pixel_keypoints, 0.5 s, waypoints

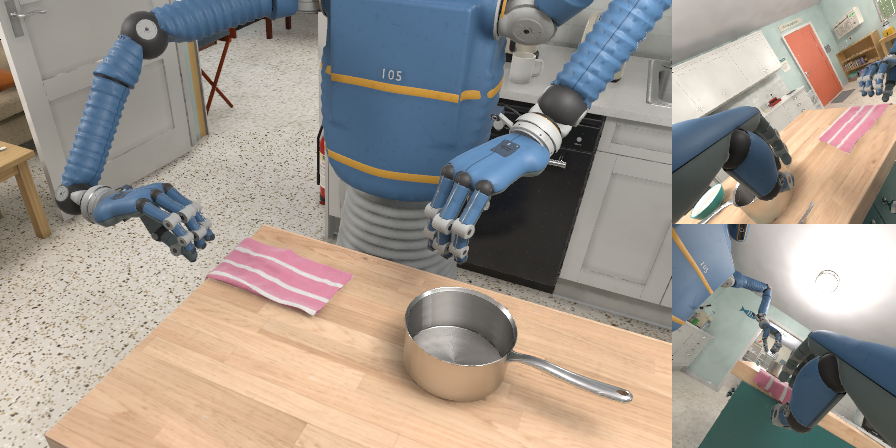R -309 42 1238, 72 69 6, 54 -52 -66, 50, tips 27 37 198, 37 113 199, 7 113 200, -22 114 194. L 200 29 1014, -30 90 33, 72 -1 70, 17, tips 26 -53 198, 37 -96 200, 7 -96 200, -22 -97 194. Camera 737, 1 -82 -57

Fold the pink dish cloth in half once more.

R320486517357550508366520504t500500500i500500500m500500500r500500500 L635431500615522498605523502t500500500i500500500m500500500
